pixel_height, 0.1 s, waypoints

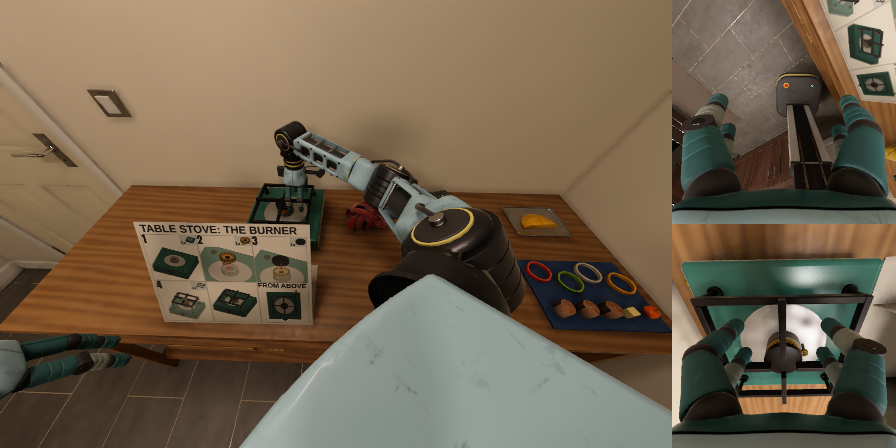R -129 531 561, -5 100 -1, -6 -1 -100, 80, tips 19 -49 132, 19 47 132, -19 47 132, -19 -47 132. L -350 353 13, 0 100 0, 62 0 79, 112, tips 19 66 131, 19 -66 131, -19 -66 131, -19 66 131. Base. Head -52 50. Camera 671, 0 77 64, 100 0 0

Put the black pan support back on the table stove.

R298187186500501502532t500484499i500520499m500519499r500481499 L053397318500500500500 B500500500 E502500
